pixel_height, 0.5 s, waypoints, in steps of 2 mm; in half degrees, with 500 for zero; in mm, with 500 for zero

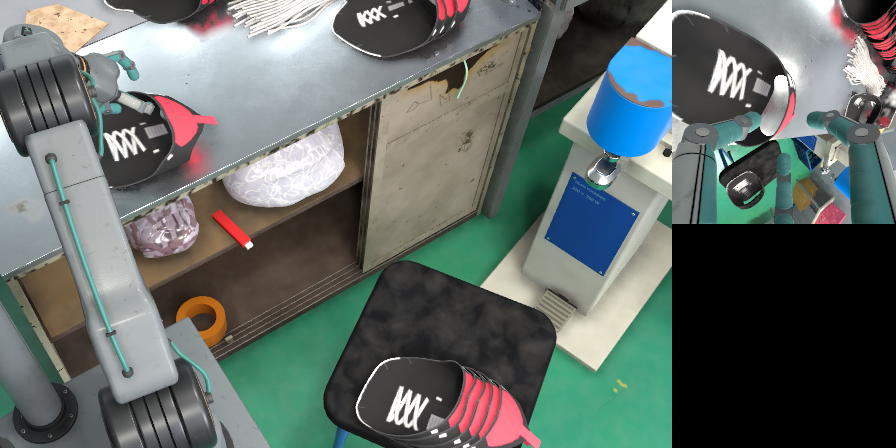R -319 1173 1017, 39 82 42, 81 -52 27, 58, tips 0 -37 147, 32 18 147, -32 19 147. Camera 2103, 3 84 54, 100 -3 0

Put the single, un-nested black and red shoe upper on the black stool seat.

R156104439500500500479t500509500i491495500m509495500
